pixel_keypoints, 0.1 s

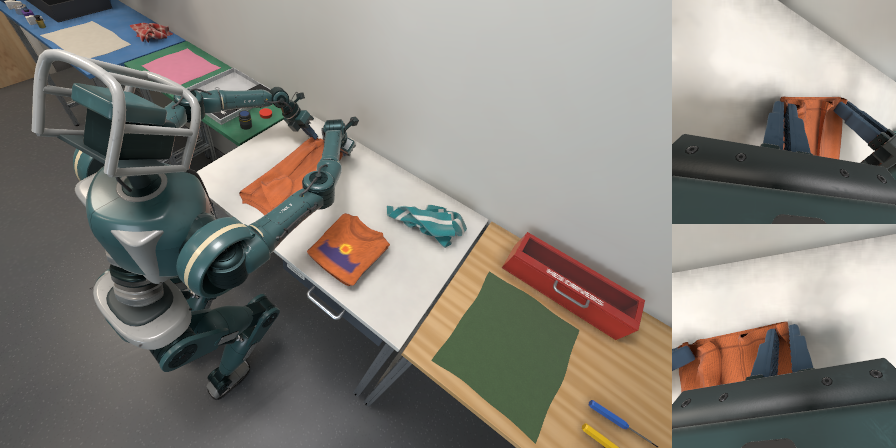R 25 -283 1313, 14 14 98, 85 50 -19, 15. L -90 -352 1345, 55 48 68, 68 22 -70, 4. Base. Camera 1690, 9 -60 -80

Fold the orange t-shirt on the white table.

R500373503503388502507392504 L458336501478368503476367497
